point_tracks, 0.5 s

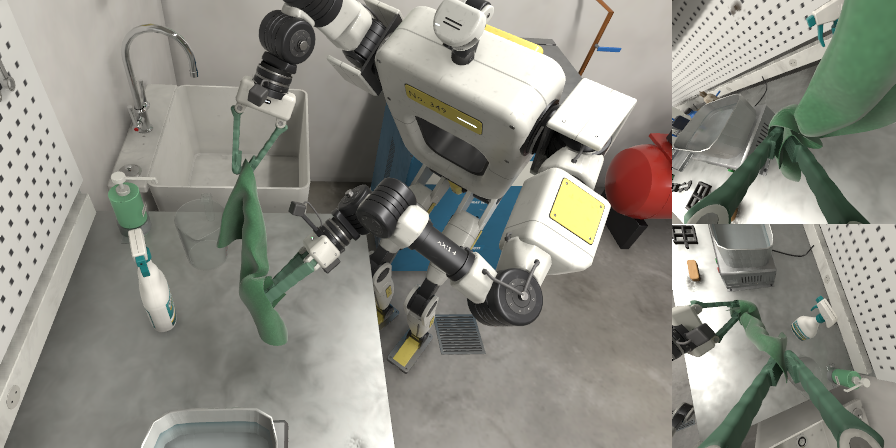R -177 -105 889, -37 85 36, -92 -31 -23, 2. L -134 138 902, -75 66 -3, -20 -17 97, 2. Camera 969, 8 -67 -73
0: (261.8, 107.7, 0.846)
1: (247.1, 169.4, 0.892)
2: (236.0, 165.5, 0.887)
10: (312.1, 253.3, 0.906)
11: (265.0, 293.3, 0.912)
12: (265.6, 296.8, 0.891)

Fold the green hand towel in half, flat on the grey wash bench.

0: (254.9, 110.8, 0.869)
1: (248.9, 169.9, 0.929)
2: (238.7, 167.9, 0.924)
10: (317.2, 258.2, 0.859)
11: (271.5, 298.1, 0.888)
12: (268.7, 301.0, 0.868)
